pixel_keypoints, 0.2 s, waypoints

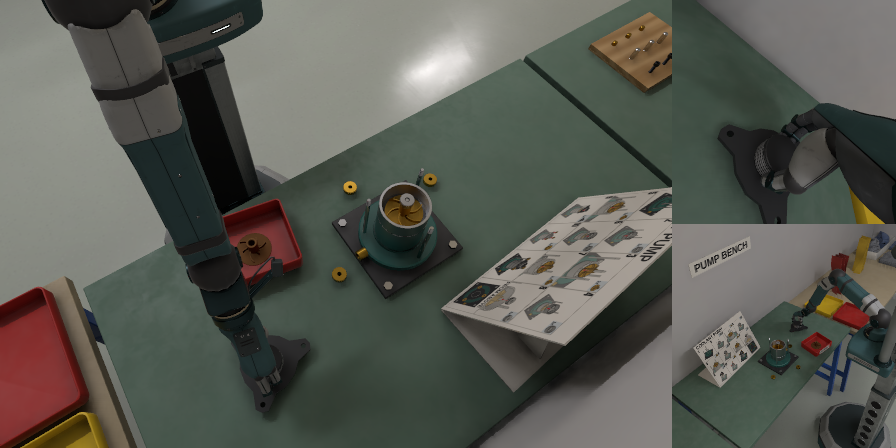R -123 243 765, 0 45 89, 34 84 -42, 48, tips 15 14 124, 24 78 126, 6 78 125. Base. Camera 837, 0 -45 -89

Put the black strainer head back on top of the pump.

R424667472430667472439712480t502532492i498483497m500484496 B500500500
